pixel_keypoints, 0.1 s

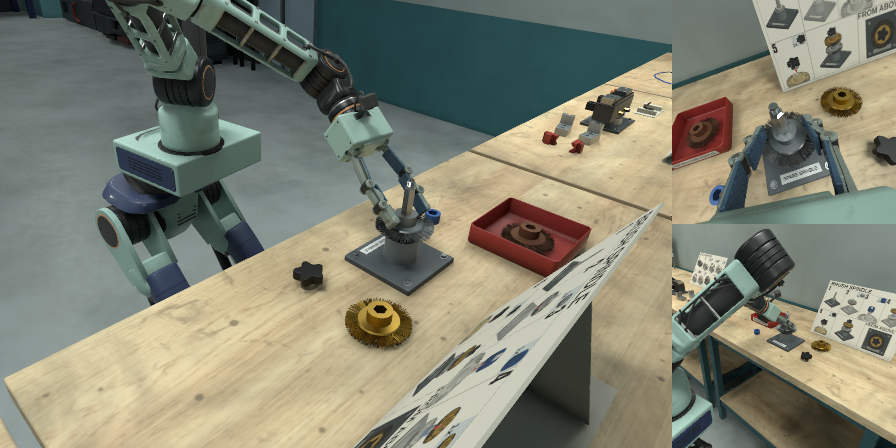R 114 -26 819, 49 85 -18, -75 31 -59, 64. Base. Camera 497, 6 -86 -51

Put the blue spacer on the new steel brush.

R530385500
